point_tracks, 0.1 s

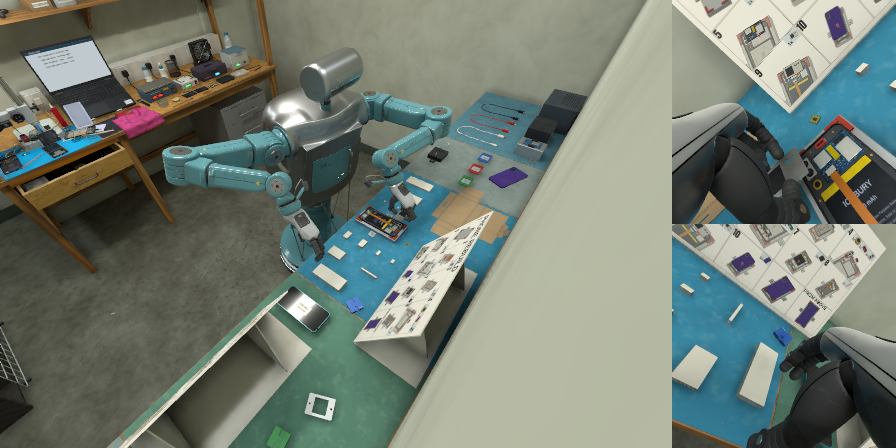R -79 72 957, 2 68 73, 63 56 -54, 75, tips 15 2 124, 21 91 125, 4 92 125. L 232 -24 1104, 2 67 74, -74 -49 46, 16, tips 17 -25 107, 17 -67 108, 7 -44 67. Base. Camera 846, -2 -68 -73
0: (306.3, 219.8, 0.869)
1: (301.2, 237.3, 0.982)
2: (318.9, 255.5, 0.931)
3: (0.015, 0.002, 0.124)
4: (0.021, 0.091, 0.125)
5: (0.004, 0.092, 0.125)
10: (404.6, 191.4, 1.015)
11: (395.4, 214.0, 1.112)
12: (403.7, 218.7, 1.096)
13: (0.017, -0.025, 0.107)
14: (0.017, -0.067, 0.108)
15: (0.007, -0.044, 0.067)
base: (0.000, 0.000, 0.000)

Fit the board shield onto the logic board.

0: (306.3, 219.7, 0.869)
1: (301.3, 237.3, 0.982)
2: (318.9, 255.5, 0.931)
4: (0.021, 0.092, 0.125)
5: (0.004, 0.091, 0.125)
10: (396.9, 198.9, 1.002)
11: (388.6, 221.5, 1.098)
12: (396.1, 225.7, 1.083)
13: (0.016, -0.027, 0.105)
14: (0.018, -0.064, 0.106)
